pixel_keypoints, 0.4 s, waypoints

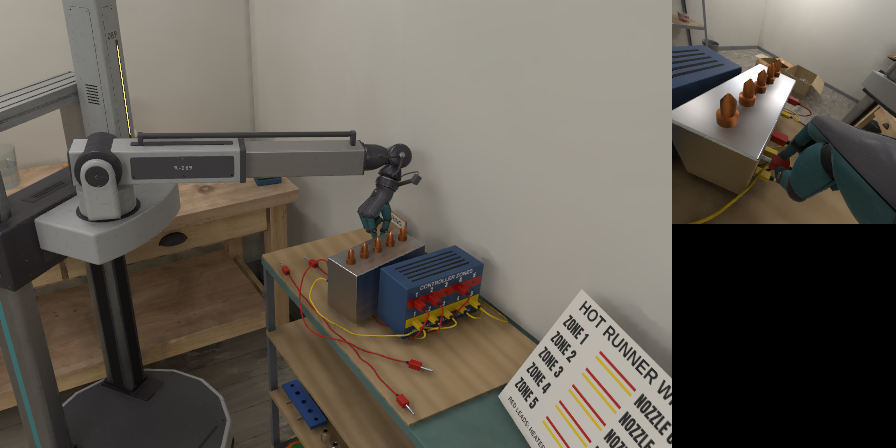R 121 39 1829, 17 94 28, -81 30 -51, 0, tips 13 42 120, 15 64 122, 7 32 70, -8 29 64, -17 31 56. Base. Camera 1884, 1 -88 -48

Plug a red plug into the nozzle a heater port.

R537457499547518499541521499t513536475i510454476m500500500r500500499l500500501
